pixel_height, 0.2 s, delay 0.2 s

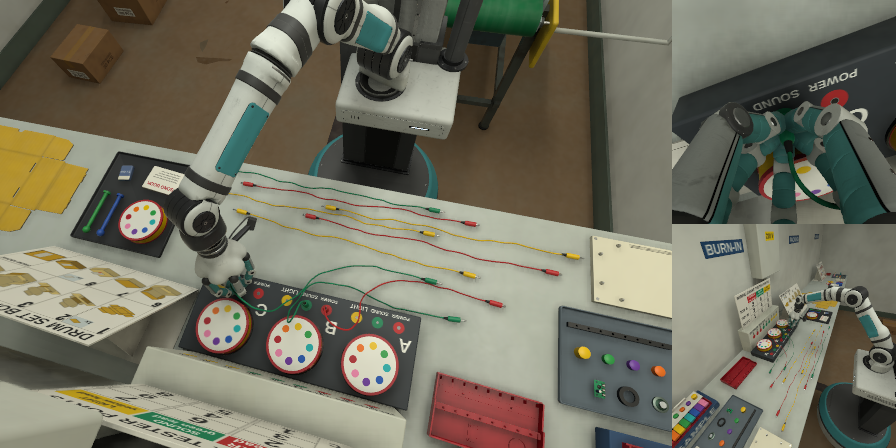R -268 759 178, 2 96 -28, 6 -29 -96, 5, tips 0 -10 145, 11 -3 145, 7 10 146, -6 8 146, -9 -1 145. Base. Camera 819, -5 92 39, 100 6 0

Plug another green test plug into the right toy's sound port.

R236285057501500500495t500499497i494501493m497495492r503496491l504499493 B500500500
